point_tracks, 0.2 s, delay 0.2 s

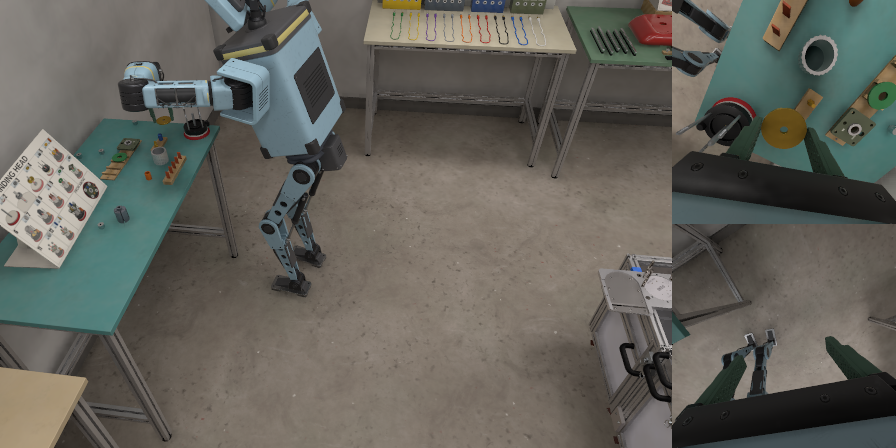R -405 -746 2386, 2 73 69, 34 -65 68, 110. L -707 -433 2125, 2 72 69, -98 15 -14, 59. Base. Camera 2107, -2 -72 -70
0: (243.3, 35.2, 2.303)
1: (240.3, 67.0, 2.341)
2: (253.2, 54.6, 2.430)
10: (154.8, 91.1, 2.042)
11: (152.4, 118.6, 2.120)
12: (172.2, 116.2, 2.131)
base: (0.000, 0.000, 0.000)

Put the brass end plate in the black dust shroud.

0: (243.3, 35.2, 2.303)
1: (240.4, 67.0, 2.342)
2: (253.2, 54.6, 2.430)
10: (174.8, 80.3, 2.081)
11: (172.9, 108.0, 2.156)
12: (189.8, 105.1, 2.171)
